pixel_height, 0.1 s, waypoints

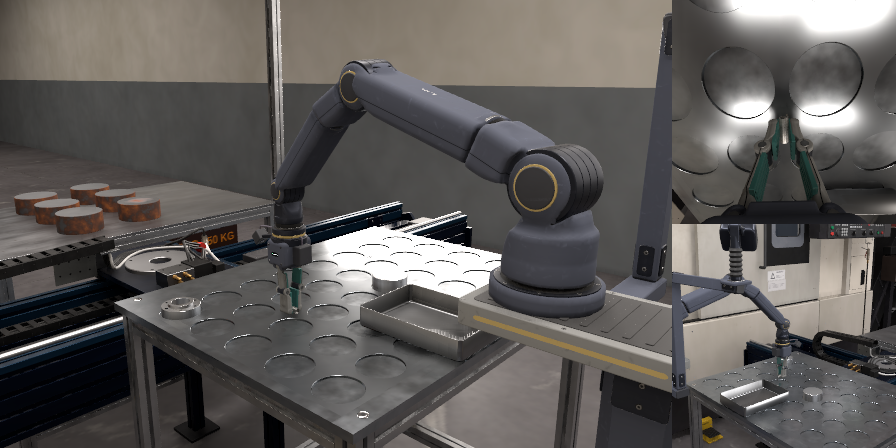R -92 440 1078, 0 100 0, 69 0 72, 11. Camera 456, 0 25 97, 100 1 0

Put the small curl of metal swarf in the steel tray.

R290294034500500500489
